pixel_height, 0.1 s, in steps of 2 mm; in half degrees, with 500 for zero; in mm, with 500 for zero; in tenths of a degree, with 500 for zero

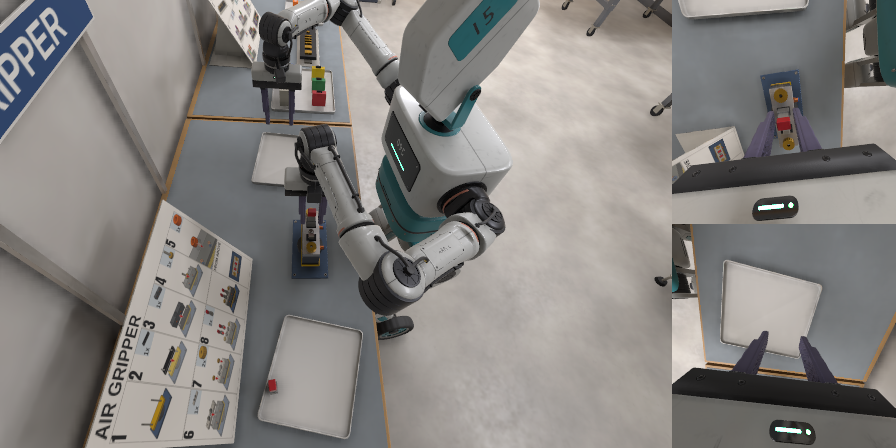R -104 646 805, 0 100 0, -100 0 -5, 58. L 8 687 477, 0 100 0, 100 0 5, 34. Base. Camera 1676, 9 83 56, 99 -10 0

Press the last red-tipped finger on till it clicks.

R279118515500500500500 L311217494 B500500500
